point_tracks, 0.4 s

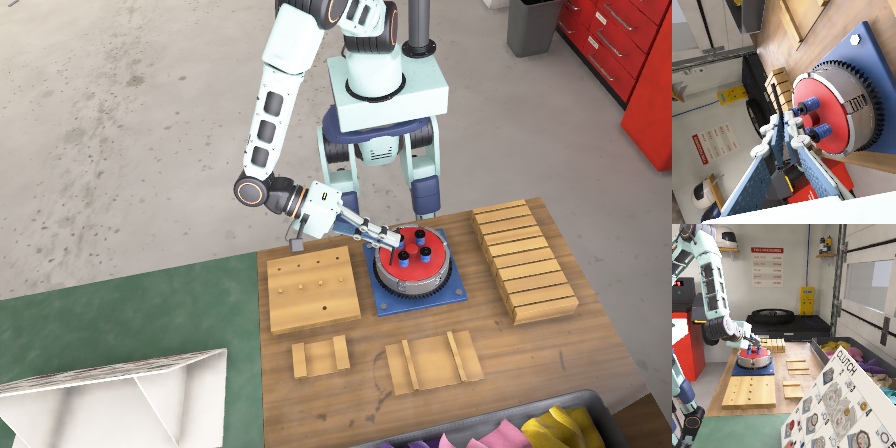R 103 31 930, 92 38 12, -31 51 80, 4. Base. Camera 903, -13 -62 -77
0: (331.5, 215.6, 0.916)
1: (390.1, 236.0, 0.920)
2: (385.2, 241.8, 0.940)
base: (0.000, 0.000, 0.000)

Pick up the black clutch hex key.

0: (332.6, 201.1, 0.936)
1: (384.6, 233.5, 0.926)
2: (380.9, 237.5, 0.944)
